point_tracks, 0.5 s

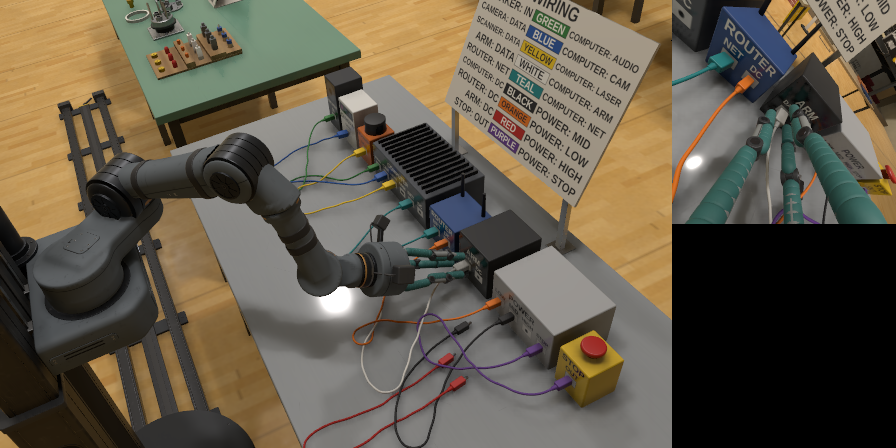R 233 81 1223, 88 -1 48, 27 -81 -52, 26. Base. Camera 963, -12 -73 -67
0: (402.7, 266.8, 1.166)
1: (448.8, 272.9, 1.235)
2: (457.4, 254.9, 1.211)
base: (0.000, 0.000, 0.000)

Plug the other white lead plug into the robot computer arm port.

0: (394.9, 265.1, 1.154)
1: (441.1, 272.2, 1.225)
2: (450.7, 251.7, 1.198)
